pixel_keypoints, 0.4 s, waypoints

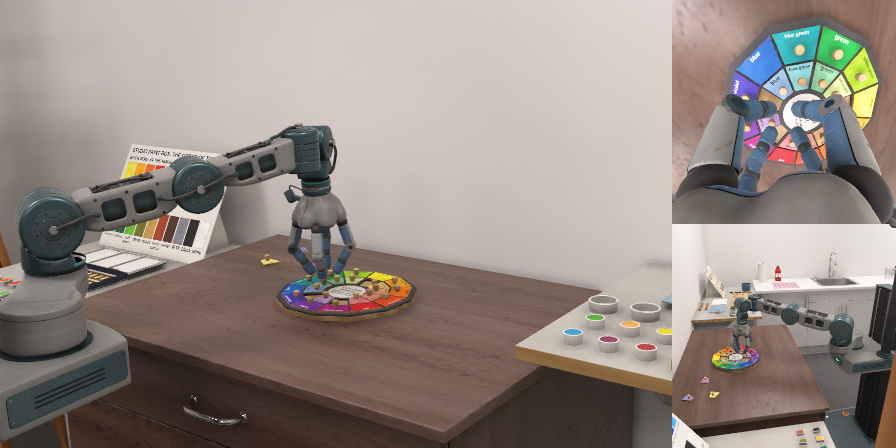R -25 87 2029, 8 95 31, 99 -4 -14, 34, tips 0 -26 158, 27 0 158, 0 27 158, -26 0 158. Base. Camera 1508, -5 -97 -25

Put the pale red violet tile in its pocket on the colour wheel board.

R473468537474535553497542540t500496500i503500500m500503500r496500500 B500500500
